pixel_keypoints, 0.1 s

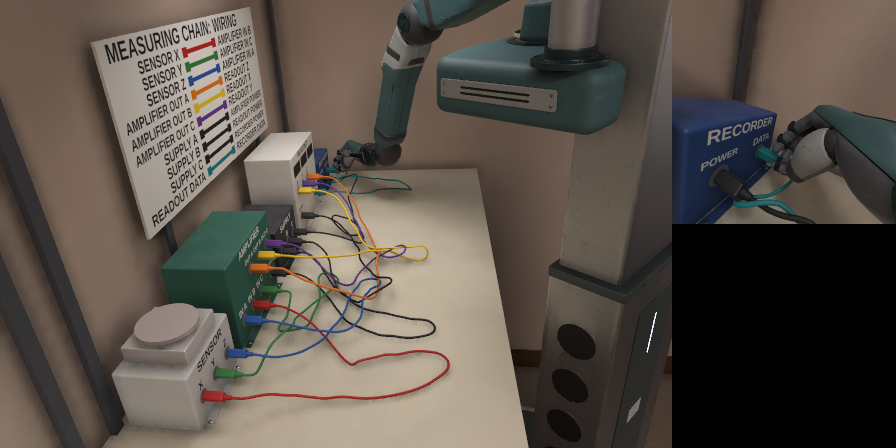R 7 -168 1516, -52 54 66, -3 -78 62, 2, tips 13 39 123, 23 57 124, 6 54 124. Base. Camera 567, -9 -89 -44

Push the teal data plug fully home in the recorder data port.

R523377501501423497501408505t502489501i500509501m501512501 B500500500
